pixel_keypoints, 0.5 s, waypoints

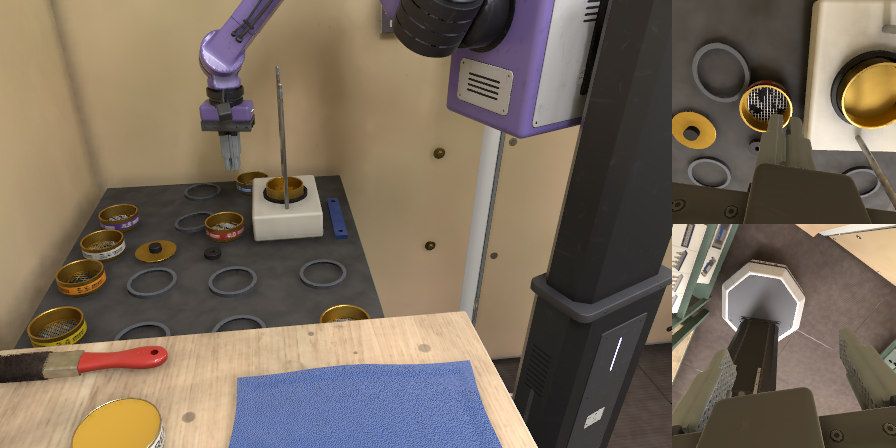R 314 -360 1068, 0 87 49, 66 -37 65, 94. L -208 -124 1065, 0 87 49, 100 2 -3, 4. Base. Camera 1339, -1 -87 -49

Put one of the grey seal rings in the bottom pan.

R662141500 L371354539387432548367439528 B500500500
